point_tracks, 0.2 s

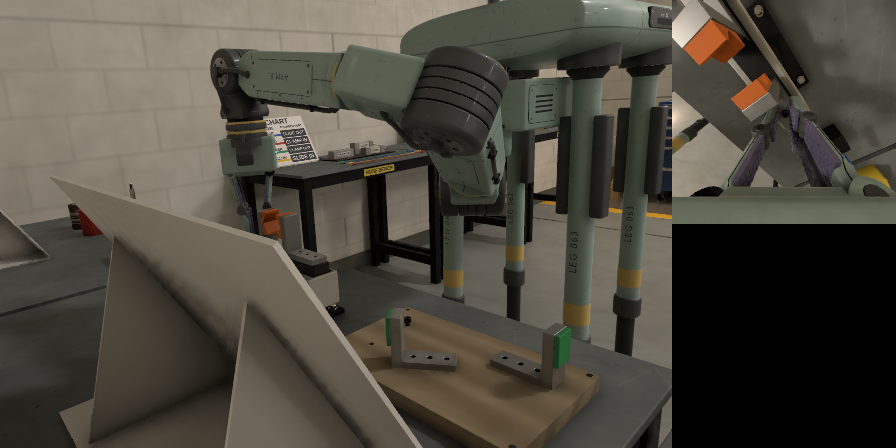R -130 5 793, 7 97 24, -99 9 -7, 14. Base. Camera 315, -7 -97 -24
0: (248.2, 153.4, 0.764)
1: (266.6, 225.3, 0.794)
2: (245.9, 227.1, 0.792)
base: (0.000, 0.000, 0.000)

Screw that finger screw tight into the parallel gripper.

0: (248.2, 153.3, 0.765)
1: (266.6, 225.1, 0.795)
2: (245.9, 226.9, 0.793)
